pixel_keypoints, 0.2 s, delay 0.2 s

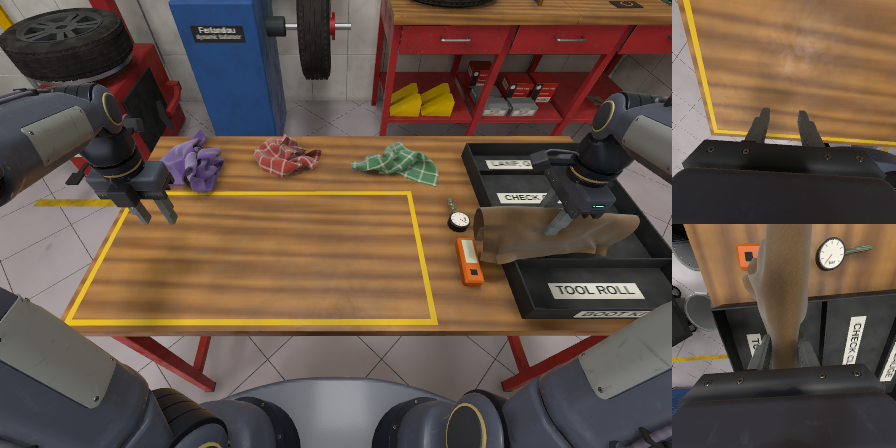R 412 -6 611, 0 62 79, 0 -79 62, 34. L -340 -14 598, 0 61 79, 100 0 0, 40. Base. Head 0 52. Camera 616, 0 -61 -79

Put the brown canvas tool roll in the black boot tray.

R785423496747506500735477494 L289418500 B500500500
